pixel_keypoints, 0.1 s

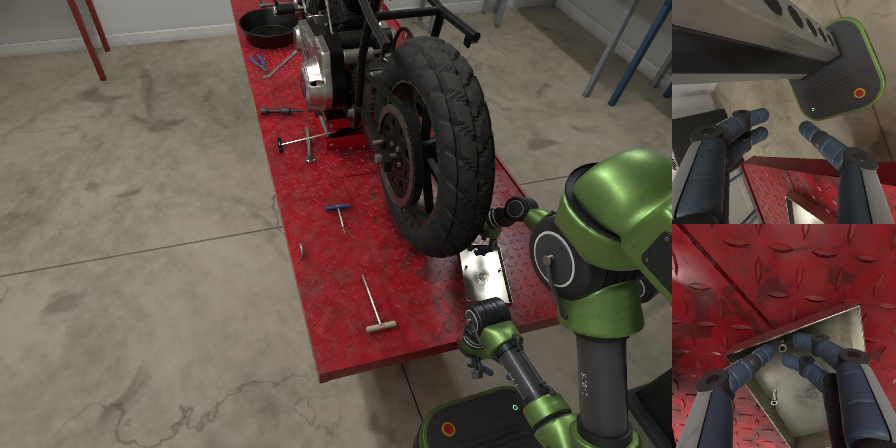R 465 84 1475, -3 65 76, 94 27 -20, 14, tips 0 -20 145, 12 18 146, -12 4 144. L 403 364 1103, 59 67 45, -74 21 64, 33, tips 0 25 145, 12 -24 147, -12 -25 147. Base. Camera 1906, 2 -65 -76

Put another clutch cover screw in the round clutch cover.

R648501500634535499642538500t500500500i500500500m500500500 L639678500651718498669717502t500500500i500500500m500500500 B500500500
